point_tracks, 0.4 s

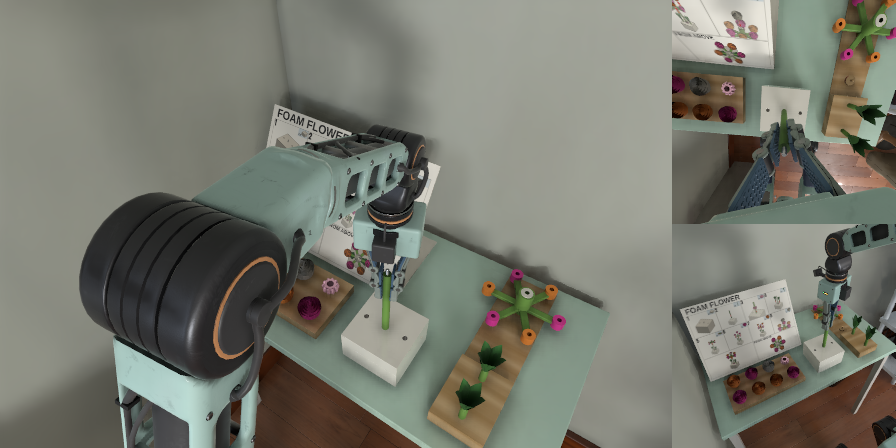R 86 107 773, 6 68 73, 96 15 -22, 12. Base. Camera 842, -6 -68 -73
0: (387.9, 239.6, 0.686)
1: (376.5, 284.7, 0.777)
2: (395.6, 288.3, 0.770)
base: (0.000, 0.000, 0.000)

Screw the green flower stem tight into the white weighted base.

0: (387.5, 239.9, 0.685)
1: (370.0, 283.8, 0.779)
2: (401.6, 289.8, 0.767)
